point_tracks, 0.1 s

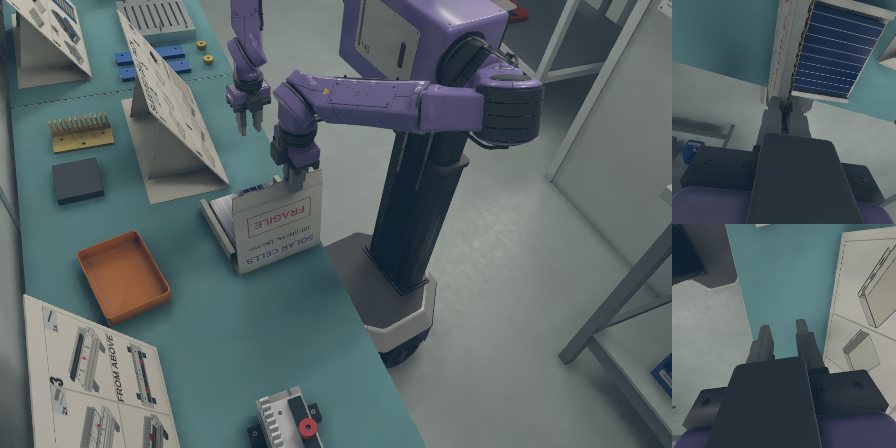R -215 -241 1346, -10 66 75, -86 33 -40, 30. L -84 -82 1070, -12 62 78, -51 -71 49, 12. Base. Camera 1820, 10 -65 -75
0: (247.3, 85.2, 1.256)
1: (257.7, 123.6, 1.356)
2: (239.3, 128.8, 1.336)
10: (296.0, 136.4, 0.976)
11: (288.5, 176.0, 1.077)
12: (296.1, 186.9, 1.062)
base: (0.000, 0.000, 0.000)

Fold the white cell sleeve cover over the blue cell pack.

0: (247.4, 85.2, 1.256)
1: (257.8, 123.6, 1.356)
2: (239.4, 128.7, 1.336)
10: (293.2, 134.2, 0.979)
11: (288.7, 178.1, 1.076)
12: (295.8, 187.4, 1.059)
